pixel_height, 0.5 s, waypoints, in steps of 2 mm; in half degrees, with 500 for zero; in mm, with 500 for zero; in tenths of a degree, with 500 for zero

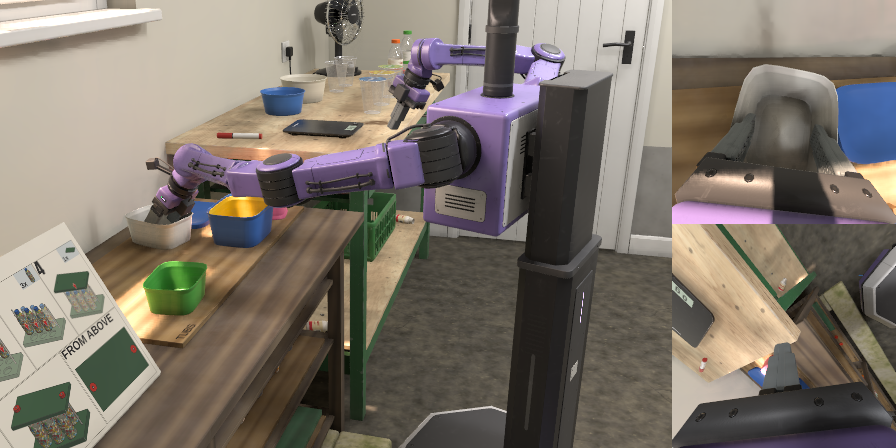R 153 428 1910, -39 91 16, 63 39 -67, 0. L -433 612 1651, -51 81 29, 50 0 87, 77. Base. Camera 1411, 0 35 94, 100 1 0

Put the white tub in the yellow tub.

R393123491500500500501 L161197432500526500506 B500500500
